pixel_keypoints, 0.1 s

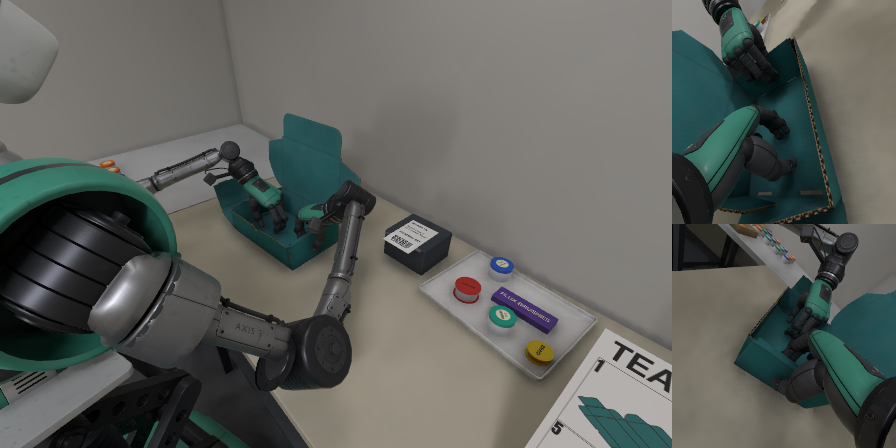R -67 48 876, -11 75 66, -74 -50 45, 15, tips 15 27 124, 22 57 123, 7 56 123, -12 50 65, -22 42 51. L -188 5 981, 2 82 58, -89 -25 39, 38, tips 14 -23 124, 24 -77 125, 6 -75 125, -10 -40 64, -21 -39 58. Base. Camera 576, -2 -82 -57

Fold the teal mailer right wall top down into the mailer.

R478469495476526502470520494t505546478i499488495m498488493r501497497l500500500 L426453512422504512441513509t501504501i499502501m500500501r500500501l500500500 B500500500
